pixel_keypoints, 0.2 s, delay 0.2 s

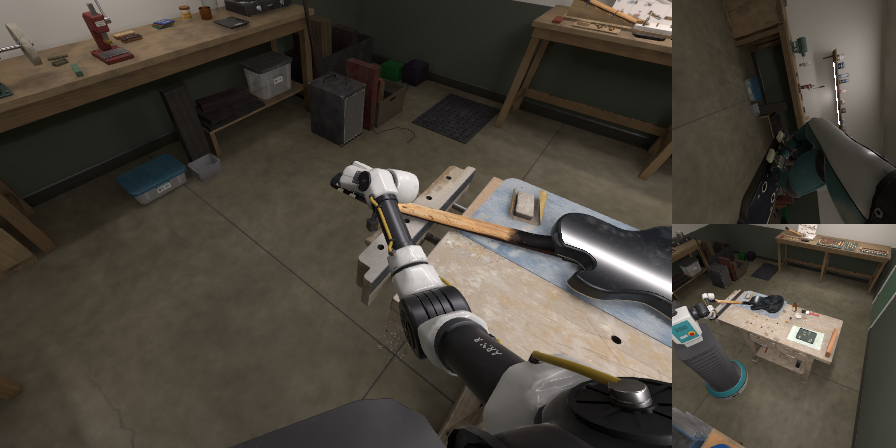R 52 -104 893, 7 3 100, -91 -40 8, 8, tips 15 31 123, 15 63 125, 7 45 64, -10 43 56, -22 42 52. Base. Head -18 48. Camera 661, 0 -67 -74

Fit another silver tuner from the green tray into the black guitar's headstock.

R516434500523449499511441500t500498500i500502500m500500500r500500499l500500500 B500500500
